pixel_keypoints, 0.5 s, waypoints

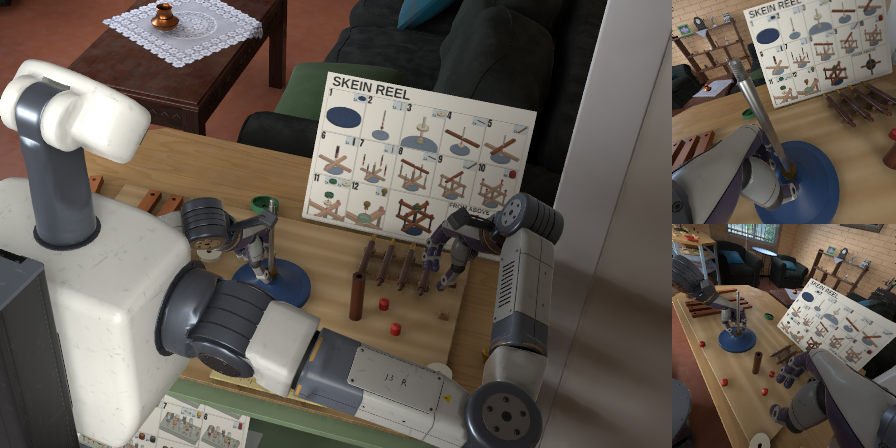R 163 80 1483, -38 76 52, -25 -63 73, 30, tips 14 24 125, 24 69 126, 7 69 125, -10 40 66, -22 39 59. L -124 82 1690, 32 77 56, -15 62 -77, 19, tips 15 -23 125, 15 -71 125, 6 -43 74, -10 -40 66, -21 -39 60. Base. Camera 1928, 6 -77 -64

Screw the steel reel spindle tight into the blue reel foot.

R633487500605590499594556501t500500500i500501500r500500500l501500500 L408491501431573504433560498t500493500i500509500m500500500r500500501l500500500 B500501500
